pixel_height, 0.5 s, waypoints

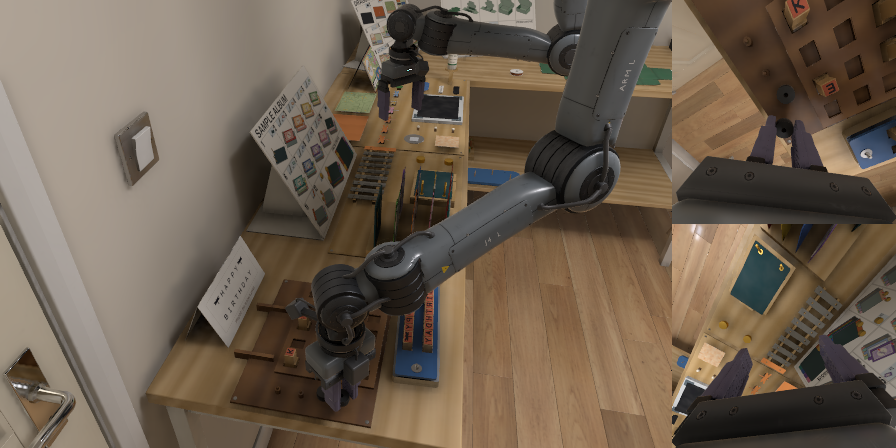R 150 526 1220, 0 100 0, -84 0 -55, 94. L -5 692 507, -1 100 0, 78 0 62, 24. Base. Camera 735, -1 58 81, 100 2 0

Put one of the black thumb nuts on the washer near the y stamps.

R399108210 L357376069500484499476 B500500500
